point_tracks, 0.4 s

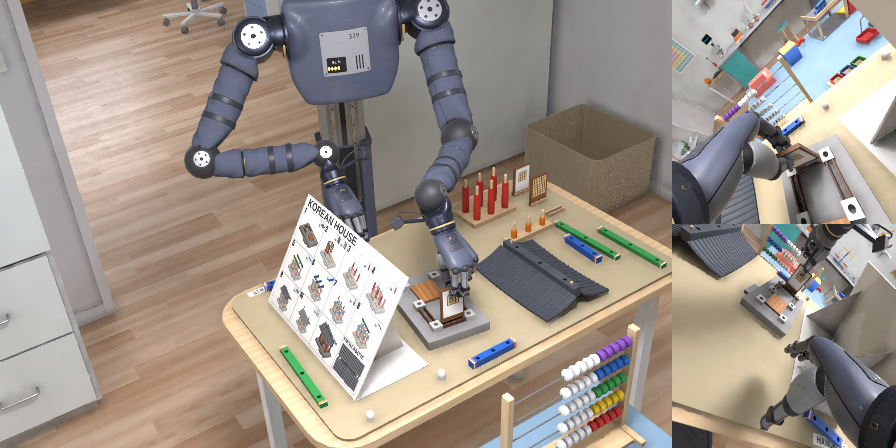R 48 26 2080, 9 83 55, 43 46 -77, 96, tips 15 -12 123, 21 106 124, 4 106 125, -13 107 122, -28 104 102. L 263 150 1802, 9 84 54, -45 -45 77, 3, tips 15 -37 125, 23 -54 125, 7 -56 125, -10 -43 56, -22 -42 51. Base. Camera 1263, -9 -83 -55
0: (350.0, 193.7, 2.015)
1: (343.6, 222.8, 2.125)
2: (363.8, 243.8, 2.035)
3: (0.015, -0.012, 0.123)
4: (0.021, 0.106, 0.124)
5: (0.004, 0.106, 0.125)
6: (-0.013, 0.107, 0.122)
7: (-0.028, 0.104, 0.102)
10: (451.0, 246.0, 1.736)
11: (448.6, 287.0, 1.810)
12: (454.4, 292.2, 1.793)
13: (0.015, -0.037, 0.125)
14: (0.023, -0.054, 0.125)
15: (0.007, -0.056, 0.125)
16: (-0.010, -0.043, 0.056)
17: (-0.022, -0.042, 0.051)
base: (0.000, 0.000, 0.000)

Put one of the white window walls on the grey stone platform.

0: (350.0, 193.7, 2.015)
1: (343.7, 222.8, 2.125)
2: (363.9, 243.8, 2.035)
10: (451.5, 248.7, 1.740)
11: (449.3, 289.8, 1.813)
12: (454.3, 294.5, 1.798)
13: (0.018, -0.053, 0.119)
14: (0.021, -0.044, 0.122)
15: (0.006, -0.049, 0.122)
16: (-0.011, -0.042, 0.056)
17: (-0.021, -0.041, 0.051)
